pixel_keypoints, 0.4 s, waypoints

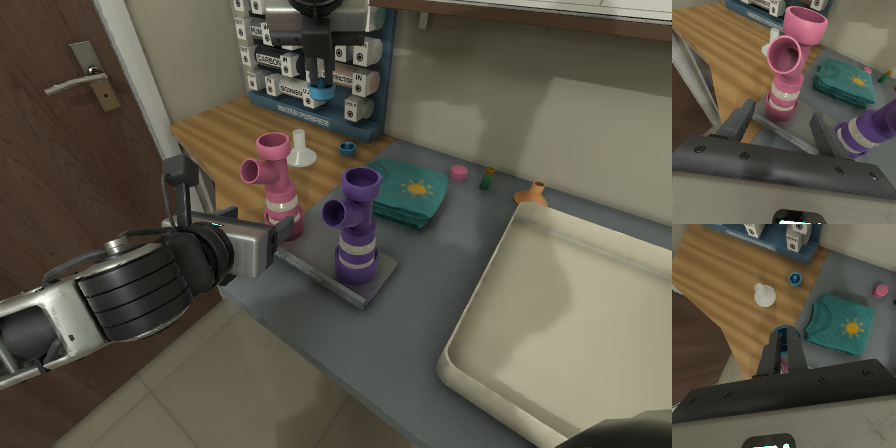R -21 -218 452, 0 26 97, 100 0 0, 10. L -109 -6 439, 21 -28 94, 97 17 -17, 76. Base. Head -21 43. Camera 394, 0 -73 -68

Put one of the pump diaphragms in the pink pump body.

R444176362432303384447300398 L373537499 B500500500
